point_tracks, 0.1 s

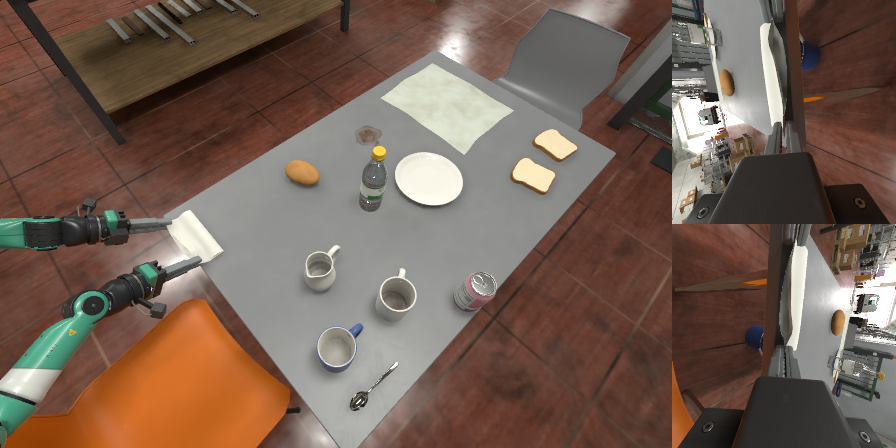R -350 95 828, 49 -26 83, 44 -75 -50, 2. L -452 0 881, 68 -8 73, -44 75 50, 5. Base. Camera 1516, 2 -51 -86
0: (148.2, 280.6, 0.728)
1: (193.4, 264.1, 0.833)
2: (195.4, 258.1, 0.822)
10: (112.2, 227.0, 0.794)
11: (164.1, 226.4, 0.888)
12: (165.9, 219.3, 0.875)
base: (0.000, 0.000, 0.000)

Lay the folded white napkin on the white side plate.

0: (148.2, 280.6, 0.728)
1: (193.5, 264.0, 0.833)
2: (195.4, 258.3, 0.823)
10: (112.1, 227.0, 0.794)
11: (164.3, 225.7, 0.886)
12: (165.7, 220.1, 0.876)
